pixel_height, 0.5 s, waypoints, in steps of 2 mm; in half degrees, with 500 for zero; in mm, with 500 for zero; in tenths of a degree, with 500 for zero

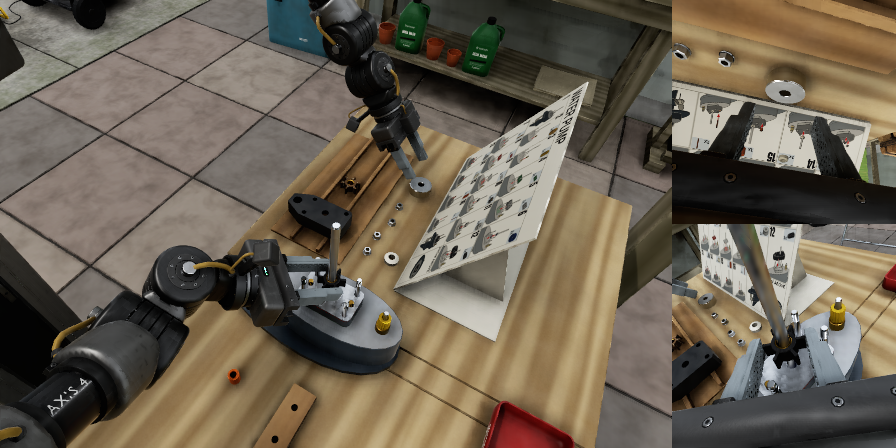R 13 527 324, 85 43 32, 35 0 -94, 41. L 200 601 661, 54 78 -31, 50 0 87, 58. Base. Camera 1468, 4 77 63, 100 -5 0

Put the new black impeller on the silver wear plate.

R325289455500500500490 L414163434500500500501 B500500500
